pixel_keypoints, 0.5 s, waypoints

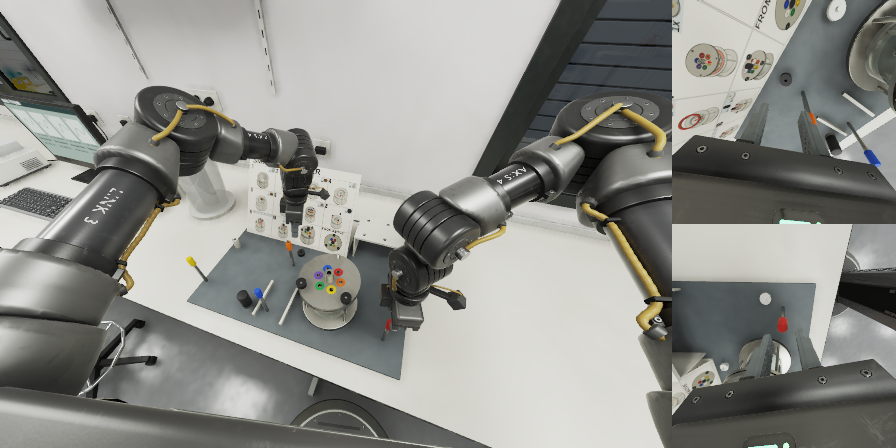R 131 206 502, 0 69 72, -7 72 -69, 32. L -131 14 730, -13 70 71, 3 71 -70, 42. Base. Camera 688, 0 -70 -72

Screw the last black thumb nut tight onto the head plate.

R569597500 L466505636465549623464530615 B500500500
